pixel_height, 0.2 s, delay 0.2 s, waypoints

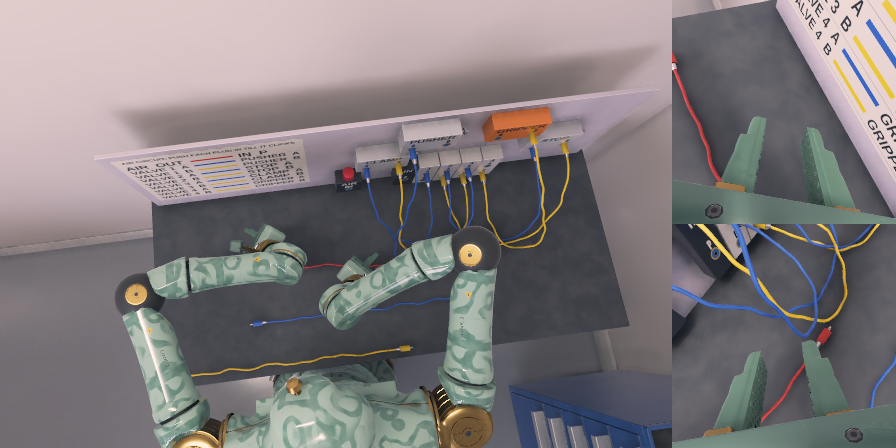R 103 1119 164, 45 72 53, 76 0 -65, 30. L -225 1127 225, -56 72 40, 49 -9 86, 30. Base. Camera 1305, 0 97 23, 100 0 0

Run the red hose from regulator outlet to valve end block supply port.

R379262184500501500500 L244239177 B500500500
